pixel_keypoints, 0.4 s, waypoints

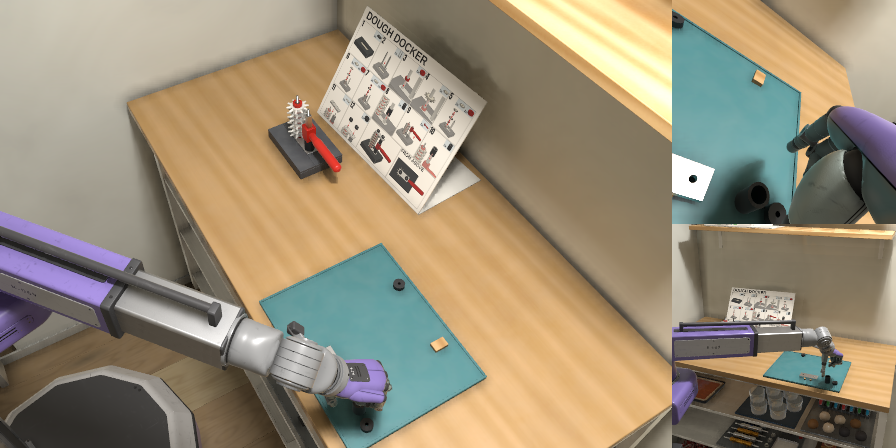R 44 298 1168, -1 63 78, 96 -20 17, 55, tips 15 -3 122, 16 97 120, 6 36 87, -8 32 78, -18 33 70. Base. Camera 1172, 0 -63 -78

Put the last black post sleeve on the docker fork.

R527710510510762510537751507t500516486i500483486m500500500r500499499l500500500
